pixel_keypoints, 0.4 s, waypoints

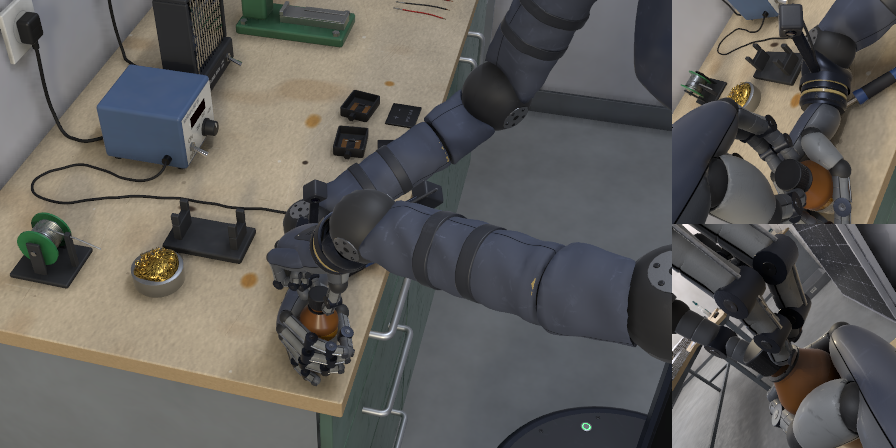R 9 155 1144, 64 61 -48, -77 44 -47, 0, tips 15 41 119, 21 49 121, 5 46 121, -13 52 120, -28 79 110. L -20 85 1131, 1 74 67, 62 52 -59, 21, tips 15 -29 124, 24 -65 125, 6 -64 125, -10 -40 60, -21 -40 54. Camera 941, -1 -74 -67

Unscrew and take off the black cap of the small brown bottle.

R447595500512684500500696500t501524489i498486493m500498499r500499500l500500500 L479493500493607508472601492t502490497i499505499m500504499r500499497l500499498
